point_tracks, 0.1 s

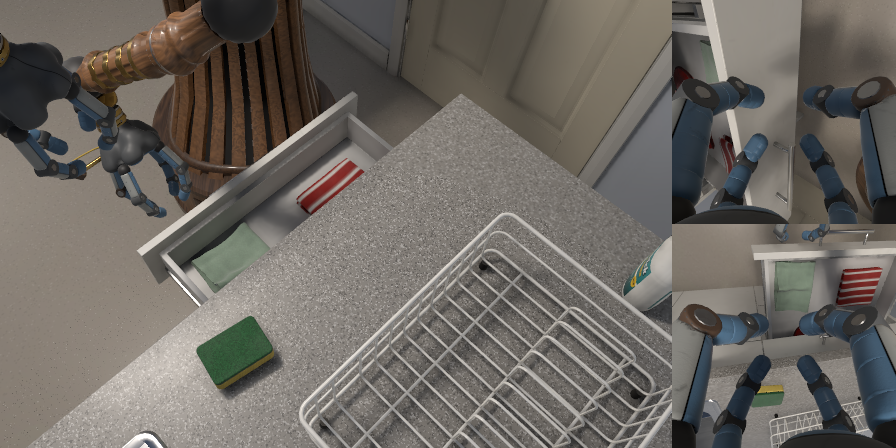R -363 -115 842, 21 42 88, 98 -7 -20, 50, tips 0 -35 179, 35 0 179, 0 35 179, -35 0 179. L -355 -52 1238, 42 77 49, -90 29 32, 60, tips 0 40 179, 40 0 179, 0 -40 179, -40 0 179. Camera 1155, 1 -49 -87
0: (22.0, 89.1, 0.737)
1: (57.2, 144.2, 0.849)
2: (101.3, 139.3, 0.836)
3: (0.000, -0.035, 0.179)
4: (0.035, 0.000, 0.179)
5: (0.000, 0.035, 0.179)
6: (-0.035, 0.000, 0.179)
10: (131.3, 150.4, 1.180)
11: (149.6, 203.6, 1.251)
12: (180.7, 192.1, 1.225)
13: (0.000, 0.040, 0.179)
14: (0.040, 0.000, 0.179)
15: (0.000, -0.040, 0.179)
16: (-0.040, 0.000, 0.179)

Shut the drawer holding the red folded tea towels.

0: (22.2, 89.2, 0.737)
1: (57.3, 144.2, 0.849)
2: (101.4, 139.3, 0.836)
4: (0.034, 0.000, 0.179)
10: (137.0, 162.0, 1.223)
11: (155.5, 214.5, 1.287)
12: (185.0, 202.2, 1.260)
14: (0.039, 0.000, 0.179)
